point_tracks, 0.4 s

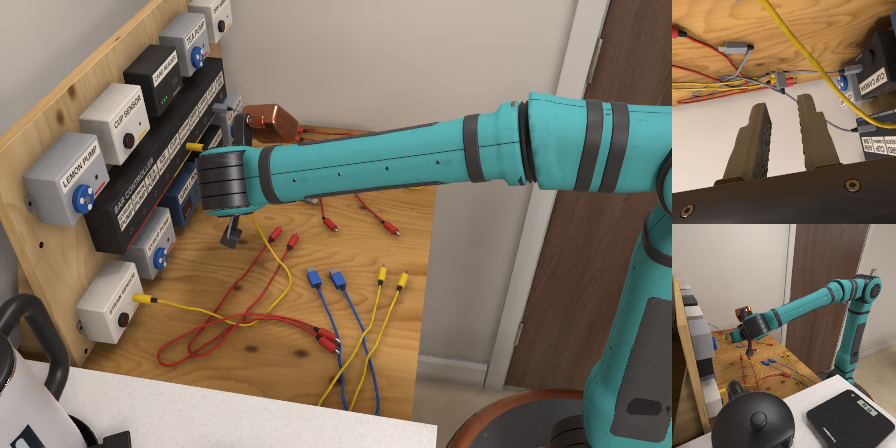R -124 -69 1032, 5 -6 100, -100 -3 5, 22. Camera 738, -1 -76 -65
0: (245.6, 180.7, 0.913)
1: (272.3, 181.4, 1.031)
2: (246.8, 180.7, 1.033)

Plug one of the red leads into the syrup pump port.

0: (232.1, 195.5, 0.927)
1: (275.7, 198.4, 1.036)
2: (252.6, 193.2, 1.048)
